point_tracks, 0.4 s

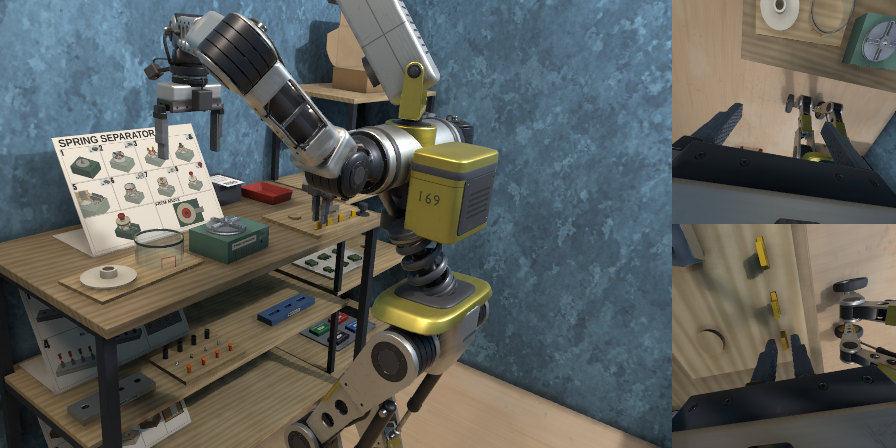R -46 -17 1645, -8 94 33, 79 26 -55, 20. L -275 -142 1075, -8 94 33, 61 -21 76, 110. Base. Camera 573, 8 -94 -33
0: (321.7, 176.9, 1.606)
1: (313.5, 215.4, 1.657)
2: (324.4, 218.9, 1.634)
10: (188.9, 82.5, 1.035)
11: (216.0, 143.8, 1.124)
12: (160.1, 151.7, 1.025)
base: (0.000, 0.000, 0.000)

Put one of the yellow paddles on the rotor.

0: (321.4, 183.2, 1.610)
1: (313.2, 221.4, 1.661)
2: (324.0, 225.0, 1.639)
10: (188.8, 82.9, 1.035)
11: (215.9, 144.2, 1.124)
12: (160.1, 152.1, 1.026)
